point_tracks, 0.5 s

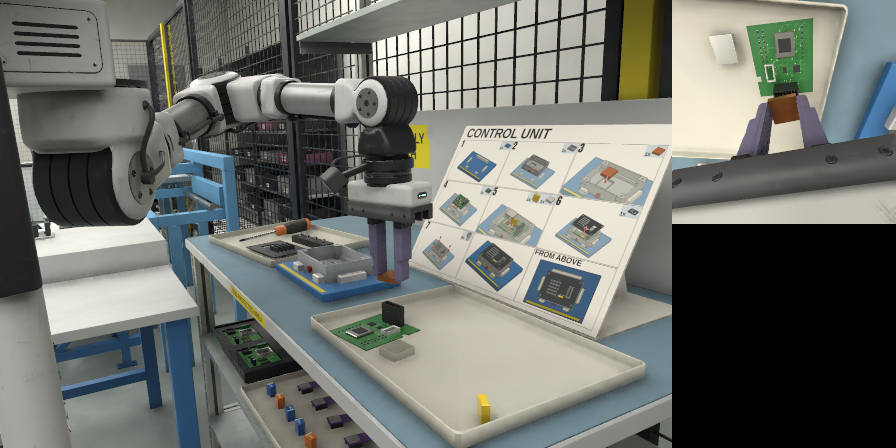R 75 62 720, 5 98 20, -68 -11 72, 29. Base. Camera 1145, -5 -98 -20
0: (387.1, 181.1, 0.696)
1: (403.5, 271.2, 0.702)
2: (376.5, 265.0, 0.737)
base: (0.000, 0.000, 0.000)

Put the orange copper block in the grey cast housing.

0: (348.0, 171.3, 0.824)
1: (358.2, 247.7, 0.831)
2: (343.6, 243.3, 0.864)
